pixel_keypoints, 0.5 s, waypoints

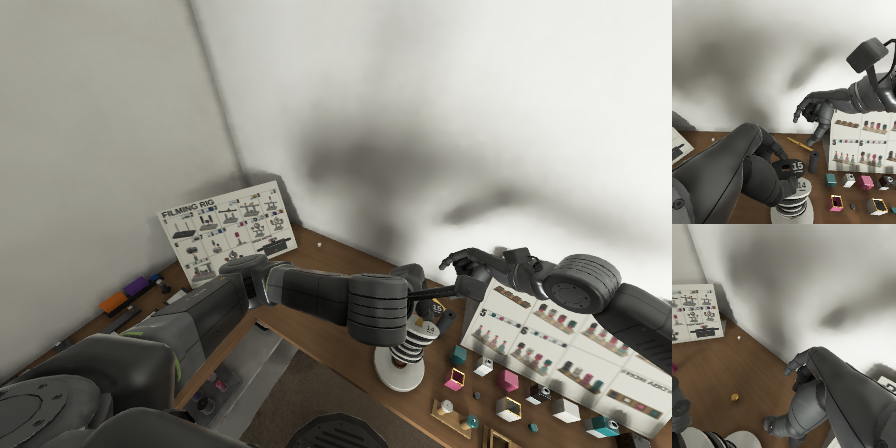R 267 132 533, -53 60 60, 8 -66 74, 43, tips 15 7 125, 15 86 125, 7 44 74, -10 40 66, -22 39 59. L 177 157 436, 52 68 51, -14 66 -74, 15, tips 16 -26 124, 15 -67 125, 6 -46 62, -10 -43 56, -22 -42 51. Base. Head 15 42. Camera 1497, 0 -75 -66

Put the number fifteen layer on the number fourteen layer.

R657541500t501500500i500500500m500500500r500500500l500500500 L566575525589634535588620508t499491498i501509498r500500499l501501501 E501500
